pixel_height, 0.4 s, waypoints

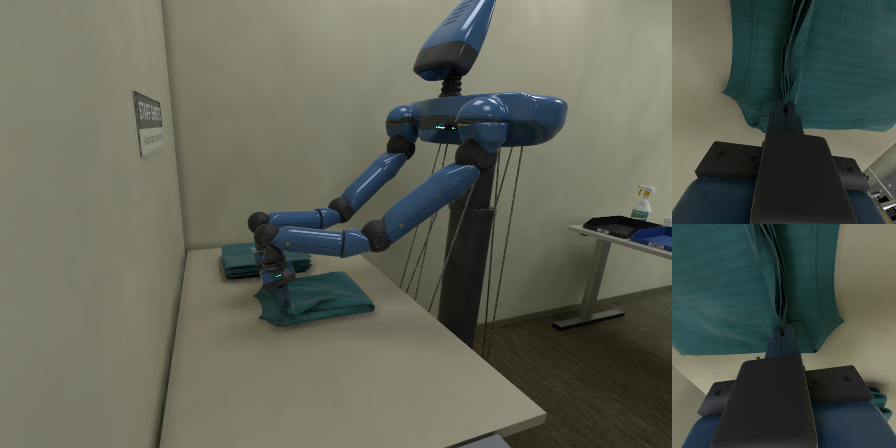R -194 525 1104, 21 97 8, -92 23 -33, 4. L -142 525 961, 21 97 8, 92 -22 33, 5. Base. Camera 571, 1 27 96, 100 -3 0

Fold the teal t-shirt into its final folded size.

R270281049497500506497 L279302048497500506502 B500500500
